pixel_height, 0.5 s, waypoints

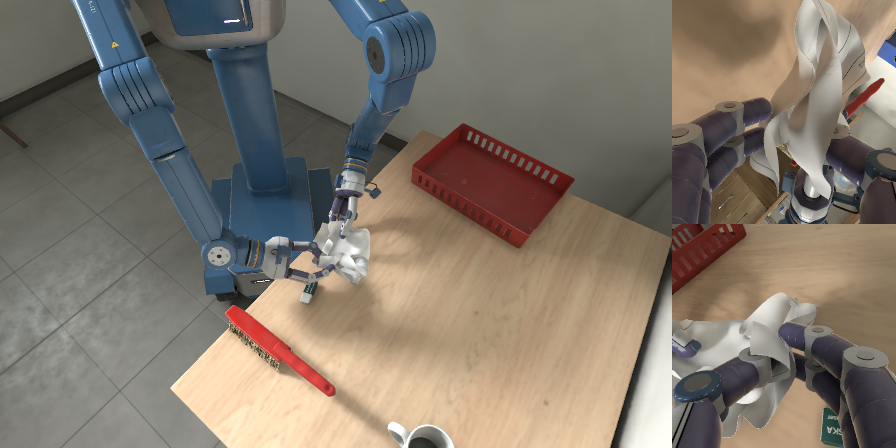R -35 740 444, 92 39 4, -8 28 -96, 0, tips 0 -6 146, 12 4 147, -12 4 146. L -2 750 548, -24 53 -81, 38 -72 -58, 17, tips 0 18 146, 12 -16 147, -12 -17 147. Camera 799, -1 80 61, 100 2 0

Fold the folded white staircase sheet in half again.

R326265059500500500501t500516491i500485493m500489494 L341225056500500500535t500517500i500482500m500482499
